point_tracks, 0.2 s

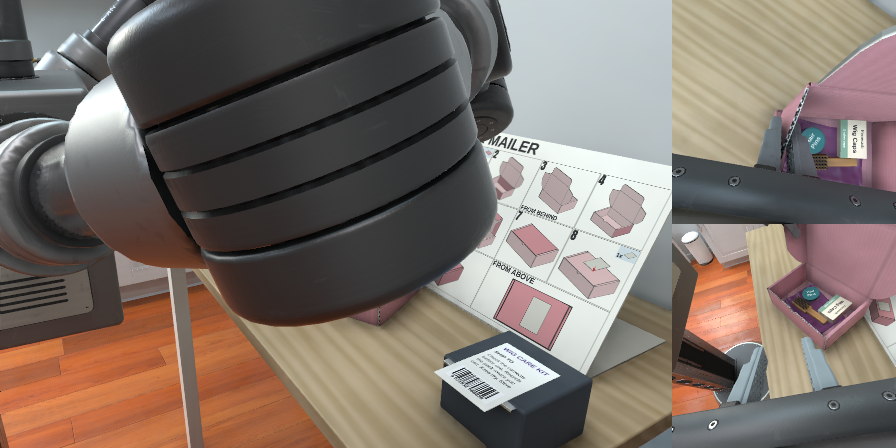R 31 -39 620, -35 34 87, 89 -15 42, 40. L -73 -95 984, 33 69 65, 76 21 -61, 8. Base. Camera 425, 0 -94 -34
0: (409.9, 141.6, 0.516)
1: (339.0, 193.6, 0.608)
2: (383.3, 187.2, 0.633)
10: (269.8, 120.1, 0.906)
11: (301.4, 173.6, 0.975)
12: (290.8, 171.3, 0.992)
base: (0.000, 0.000, 0.000)

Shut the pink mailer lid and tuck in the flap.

0: (410.4, 142.1, 0.515)
1: (339.3, 193.9, 0.607)
2: (383.6, 187.5, 0.632)
10: (277.4, 120.9, 0.897)
11: (305.6, 174.0, 0.972)
12: (293.1, 172.0, 0.987)
